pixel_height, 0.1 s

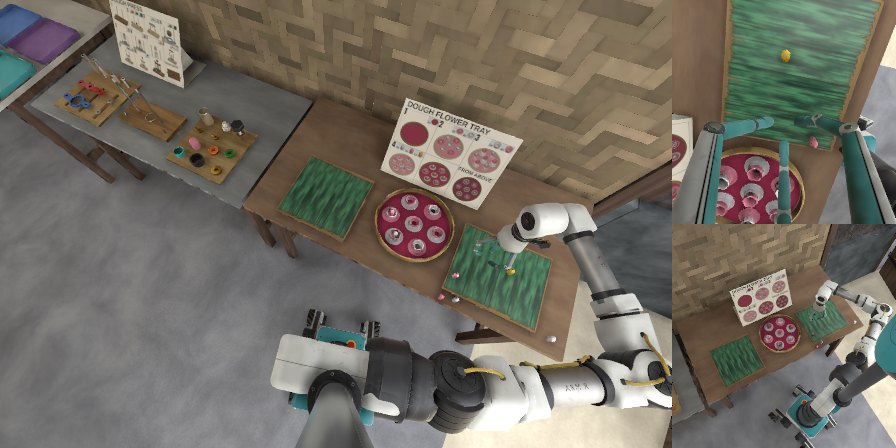R 504 968 299, 0 100 0, -72 0 -69, 36, tips 0 -25 200, 21 12 199, -21 12 200. Base. Camera 1077, -1 92 39, 100 1 0

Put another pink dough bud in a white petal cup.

R487254109500500500499t500499500i500500500m499500500 B491551472
